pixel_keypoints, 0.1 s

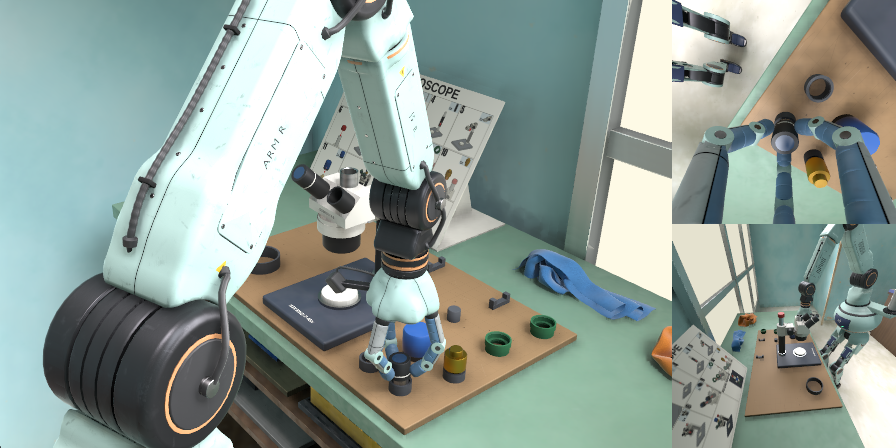R 86 190 1069, -1 90 44, 70 -31 64, 28, tips 0 -22 146, 19 11 146, -19 11 146. Base. Camera 701, 1 -90 -44

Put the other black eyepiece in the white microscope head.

R566593500554713505569700494t500512496i485492493m515491492 B500500500
